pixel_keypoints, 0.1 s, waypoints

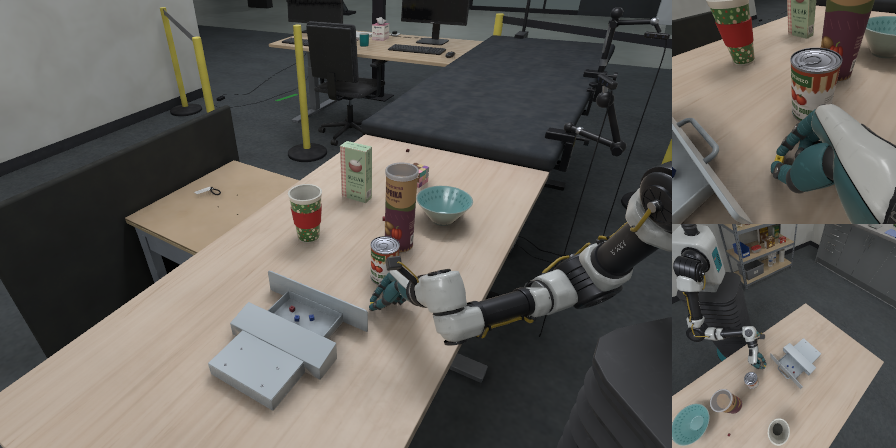R 87 178 1027, -59 62 51, 13 -55 82, 0, tips 15 36 124, 16 58 125, 6 44 71, -10 40 63, -21 39 58. Camera 740, -4 -83 -55

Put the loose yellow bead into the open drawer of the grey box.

R576567495539617494539608494t500505499i501495499m500500498r500500498l500500498
